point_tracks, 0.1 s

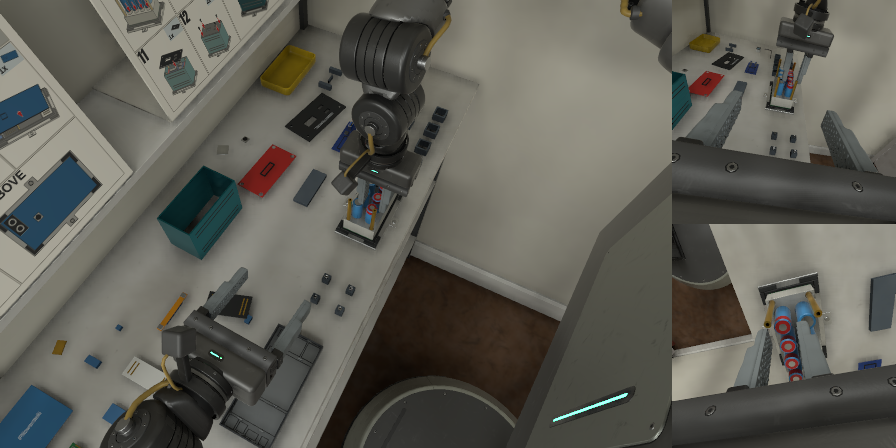R 62 -40 768, -2 51 86, -89 -40 22, 27. L -82 89 583, 46 -63 62, 88 42 -23, 82. Base. Camera 1585, 2 -51 -86
0: (380.3, 151.6, 0.665)
1: (385.9, 204.3, 0.763)
2: (359.9, 193.2, 0.773)
10: (209.1, 374.5, 0.508)
11: (304.9, 313.0, 0.571)
12: (235.6, 276.1, 0.594)
base: (0.000, 0.000, 0.000)

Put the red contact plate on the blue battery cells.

0: (382.5, 141.2, 0.647)
1: (387.9, 196.4, 0.745)
2: (361.2, 185.2, 0.755)
10: (209.2, 374.6, 0.508)
11: (305.0, 313.1, 0.571)
12: (235.6, 276.2, 0.594)
